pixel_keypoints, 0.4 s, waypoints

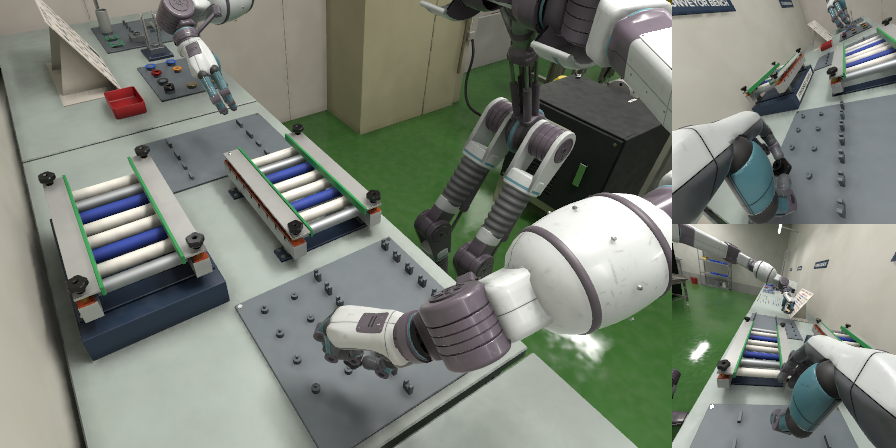R -284 -318 1217, 36 73 58, 21 54 -81, 45, tips 21 25 153, 34 90 154, 9 91 154. L 26 217 736, -10 68 72, 93 33 -18, 14, tips 24 -34 133, 26 -81 135, 9 -56 78. Base. Camera 723, 0 -76 -66

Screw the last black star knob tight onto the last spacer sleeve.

R366255466399314449396323457t501508499i499496499m500496499 L525577504509623527498614519t500497498i501506498m500500500 B500500500
